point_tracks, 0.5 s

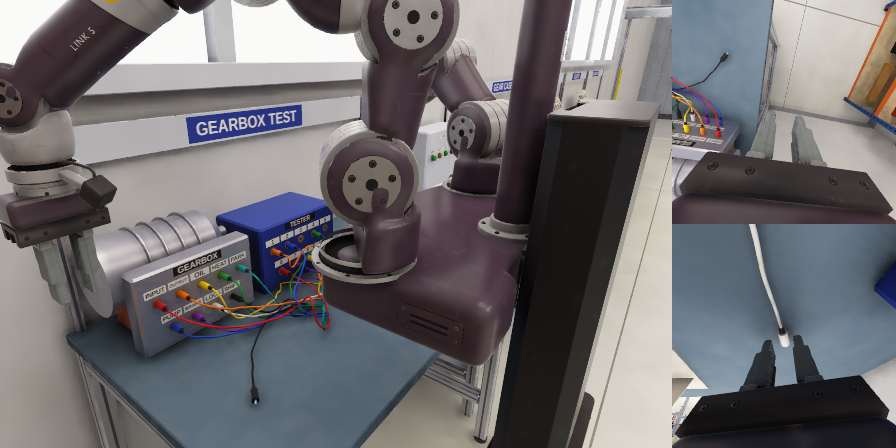R 107 67 1302, 11 68 72, -97 -9 24, 28. L -320 76 512, 1 93 36, -61 29 -74, 25. Base. Camera 1431, 0 -93 -36
0: (367.1, 217.8, 1.216)
1: (376.8, 245.2, 1.297)
2: (361.8, 243.6, 1.308)
10: (49.3, 190.7, 0.469)
11: (53.9, 292.3, 0.496)
12: (93.3, 277.6, 0.529)
base: (0.000, 0.000, 0.000)

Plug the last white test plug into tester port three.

0: (366.9, 223.0, 1.222)
1: (376.6, 250.0, 1.303)
2: (361.7, 248.3, 1.315)
10: (49.4, 190.7, 0.469)
11: (54.0, 292.4, 0.495)
12: (93.4, 277.7, 0.529)
